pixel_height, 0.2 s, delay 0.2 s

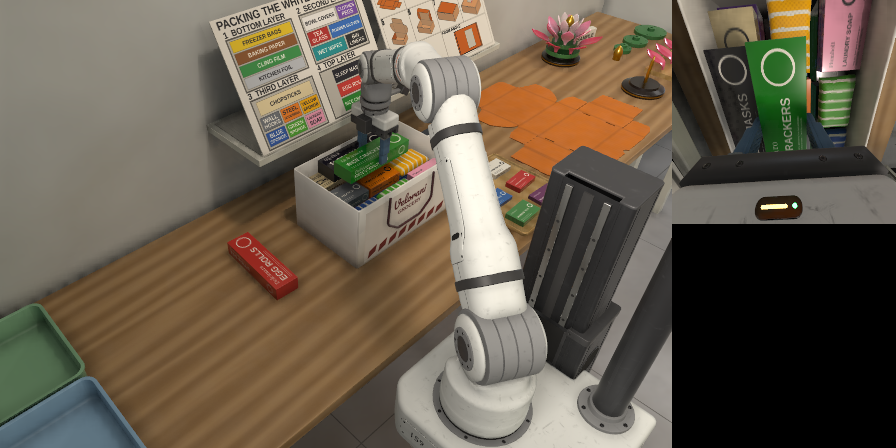R 89 801 1192, 0 100 0, 68 0 -73, 58. Base. Camera 986, 0 65 76, 100 0 0

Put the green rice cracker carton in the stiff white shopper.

R388165176500500500492
